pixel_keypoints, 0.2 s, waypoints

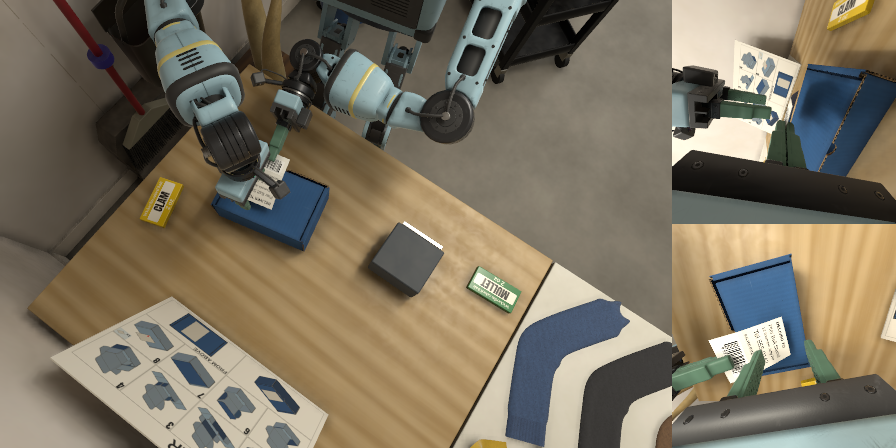R -165 -67 845, -4 28 96, -39 88 -27, 56. L -132 -142 889, -37 93 0, 6 3 100, 0. Base. Camera 1766, 4 -28 -96

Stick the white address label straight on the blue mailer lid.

R405411500 L453329504434411507431407501
